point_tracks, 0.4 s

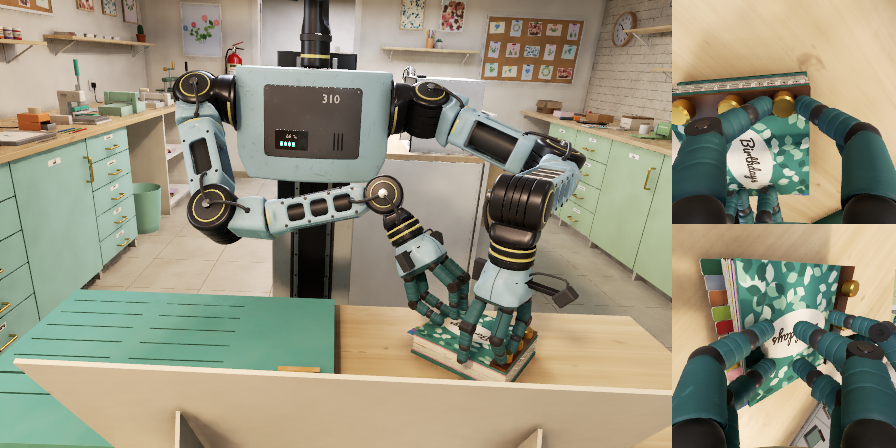R 189 144 764, 48 87 -11, 64 -43 -64, 14, tips 19 -15 131, 19 15 131, -19 15 131, -19 -15 131. L 233 178 676, -5 94 33, -71 20 -67, 15, tips 20 15 131, 19 -16 131, -19 -56 131, -19 56 131. Base. Camera 441, 4 -94 -33
0: (412.8, 246.2, 0.777)
1: (440.7, 312.5, 0.775)
2: (457.0, 306.2, 0.753)
3: (0.019, -0.015, 0.131)
4: (0.019, 0.015, 0.131)
5: (-0.019, 0.015, 0.131)
6: (-0.019, -0.015, 0.131)
10: (507.3, 270.0, 0.636)
11: (487.5, 348.8, 0.664)
12: (499.1, 339.7, 0.688)
13: (0.020, 0.015, 0.131)
14: (0.019, -0.016, 0.131)
15: (-0.019, -0.056, 0.131)
16: (-0.019, 0.056, 0.131)
base: (0.000, 0.000, 0.000)

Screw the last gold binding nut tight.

0: (412.6, 252.6, 0.778)
1: (436.7, 320.1, 0.781)
2: (459.4, 311.8, 0.751)
3: (0.018, -0.029, 0.134)
5: (-0.019, 0.014, 0.131)
6: (-0.019, -0.036, 0.135)
10: (509.7, 269.4, 0.638)
11: (490.7, 345.1, 0.673)
12: (500.1, 341.6, 0.683)
13: (0.020, 0.012, 0.130)
14: (0.019, -0.009, 0.129)
